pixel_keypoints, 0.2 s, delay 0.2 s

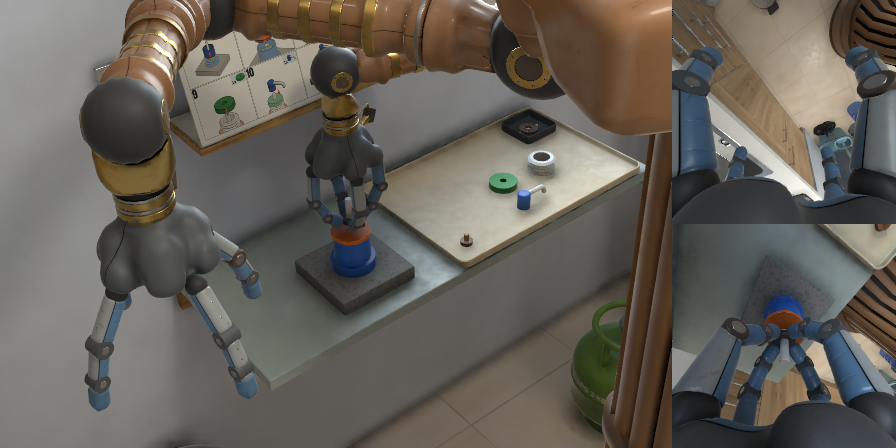R 24 -17 1629, 8 80 60, 34 54 -77, 23, tips 0 -21 178, 22 0 178, 0 22 178, -21 0 178. L -175 128 1032, 8 80 60, 68 -48 55, 195, tips 0 110 179, 110 0 179, 0 -110 179, -110 0 179. Camera 1107, -8 -80 -60

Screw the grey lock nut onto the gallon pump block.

R508407504509486500517497508t500515491i476499486m500476486r525500485 L323545500
